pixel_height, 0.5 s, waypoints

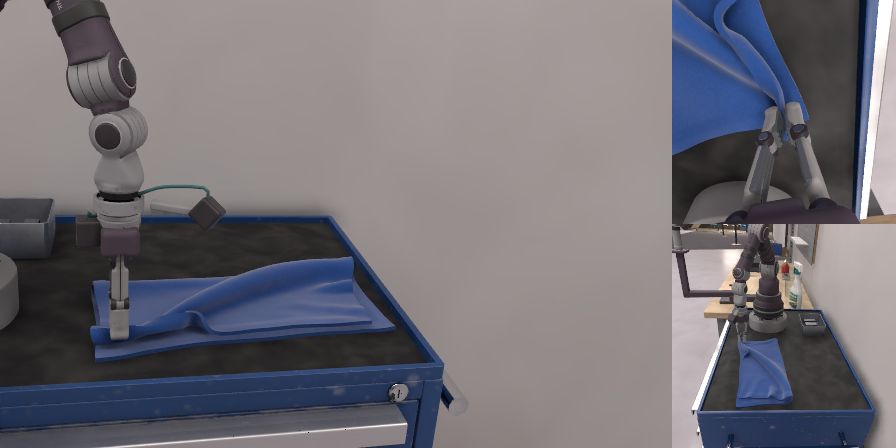R -181 350 658, 0 100 0, 33 0 -94, 3. Camera 386, 3 33 94, 100 -9 0

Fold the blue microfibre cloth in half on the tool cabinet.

R118328032500500500528
